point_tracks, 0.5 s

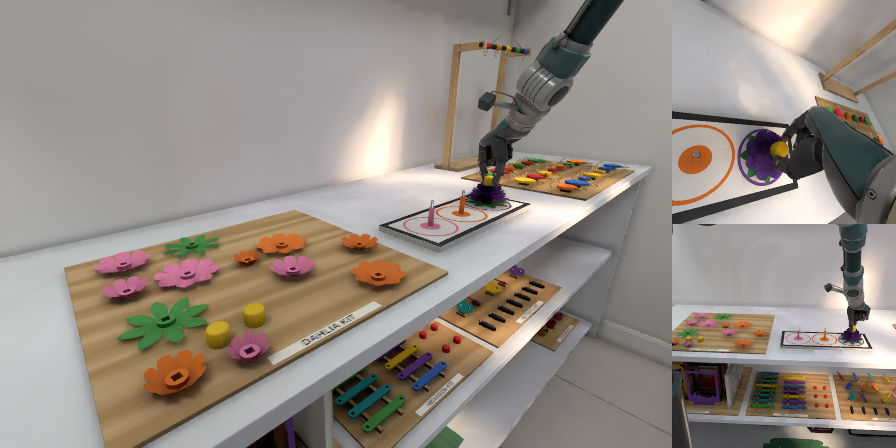R 359 -108 807, 3 94 34, -18 -33 93, 11, tips 14 29 125, 16 65 125, 7 45 69, -10 42 61, -21 40 56. Base. Camera 261, -2 -94 -35
0: (496.0, 122.8, 0.767)
1: (493.3, 177.8, 0.793)
2: (485.6, 175.1, 0.821)
3: (0.014, 0.029, 0.125)
4: (0.016, 0.065, 0.125)
5: (0.007, 0.045, 0.069)
6: (-0.010, 0.042, 0.061)
7: (-0.021, 0.040, 0.056)
base: (0.000, 0.000, 0.000)

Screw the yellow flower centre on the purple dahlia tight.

0: (496.2, 122.5, 0.766)
1: (493.9, 177.6, 0.791)
2: (485.5, 174.7, 0.822)
3: (0.001, 0.029, 0.125)
4: (0.028, 0.066, 0.125)
5: (0.007, 0.045, 0.068)
6: (-0.010, 0.042, 0.062)
7: (-0.021, 0.041, 0.056)
